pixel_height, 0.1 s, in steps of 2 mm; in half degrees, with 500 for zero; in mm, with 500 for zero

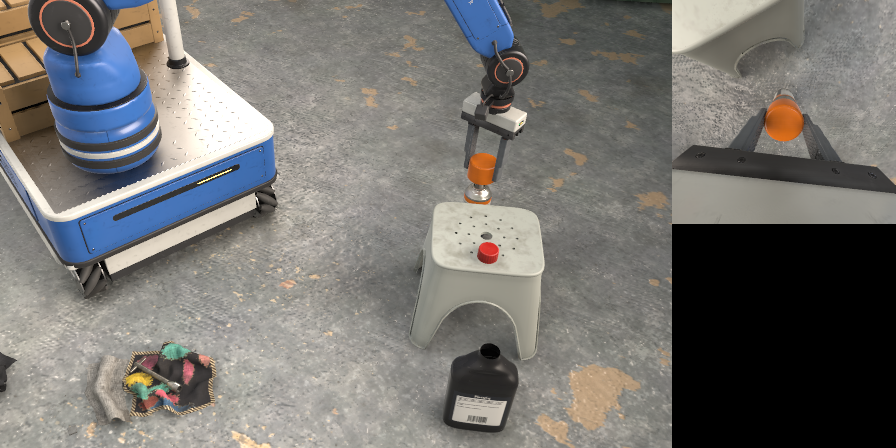R 336 927 1217, -1 100 0, -76 -1 65, 64. Camera 1130, 0 67 74, 100 0 0

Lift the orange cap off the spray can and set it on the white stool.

R484165116500495500490
